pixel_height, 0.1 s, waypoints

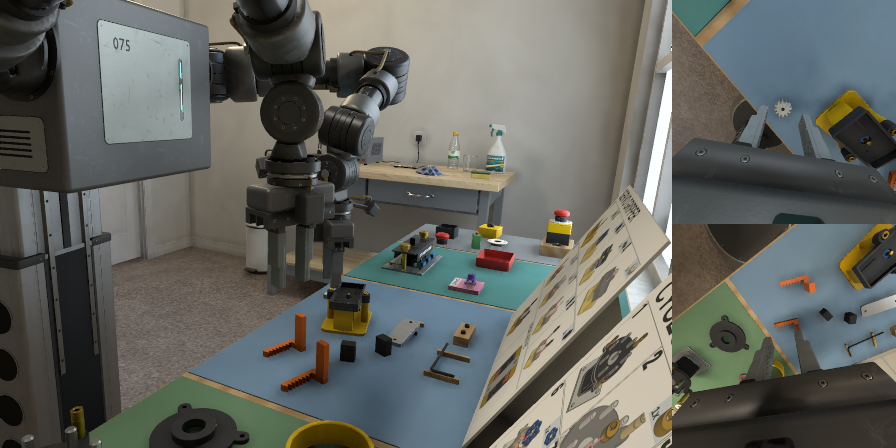R -52 212 611, 0 100 0, 71 0 71, 30. L 4 317 906, 0 100 0, 29 0 -96, 44. Base. Camera 361, 1 23 97, 100 -4 0

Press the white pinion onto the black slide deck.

R289273149500501500500 L330284027500498500500 B501500499
